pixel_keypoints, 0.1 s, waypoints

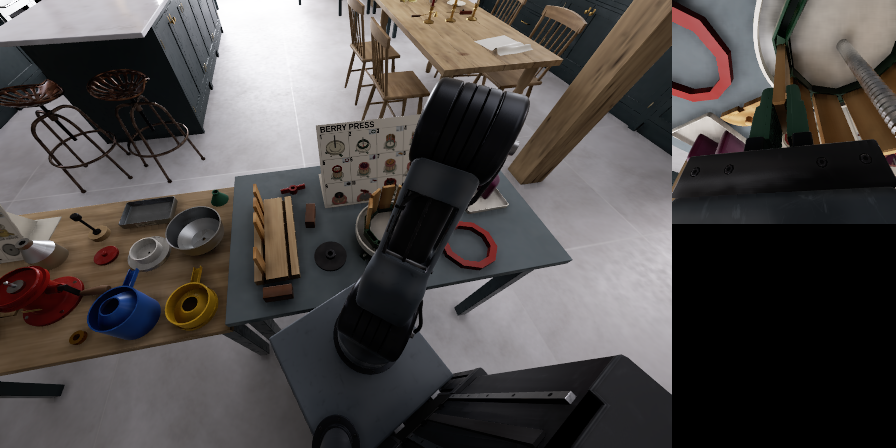R 264 -44 749, 0 58 82, -99 -9 6, 9. Base. Camera 1522, 0 -57 -82

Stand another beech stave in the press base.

R599434500593478500579476501
